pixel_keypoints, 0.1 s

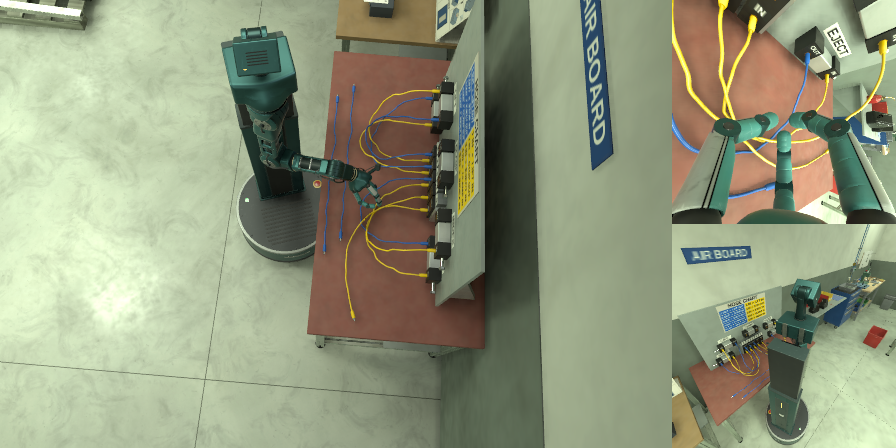R 158 -84 2113, 59 71 39, -35 66 -67, 16, tips 0 -17 152, 14 8 152, -14 8 152. Base. Camera 2122, 3 -30 -95

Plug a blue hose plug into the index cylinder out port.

R518432501535465502529474499i500501500m500500500 B500500500
